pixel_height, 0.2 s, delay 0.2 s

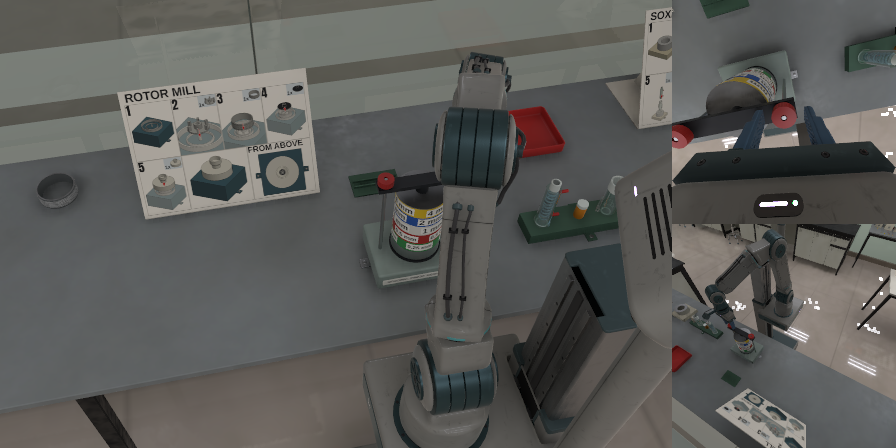R 251 961 915, 0 100 0, 100 0 7, 52. Base. Camera 1238, 0 78 62, 100 0 0

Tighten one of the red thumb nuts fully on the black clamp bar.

R452159298500462500500 B500500500
